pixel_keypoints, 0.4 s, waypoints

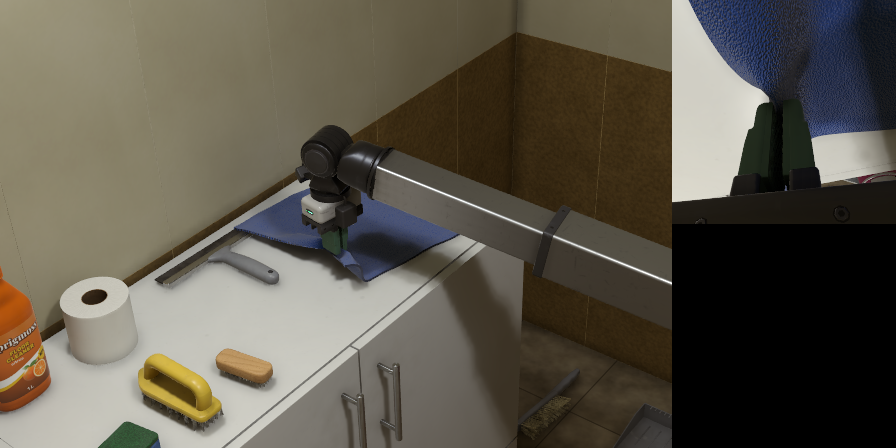R -2 33 1960, 6 84 55, 76 -40 52, 5. Camera 1165, -6 -83 -55

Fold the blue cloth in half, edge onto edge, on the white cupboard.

R532384512527478510535472509
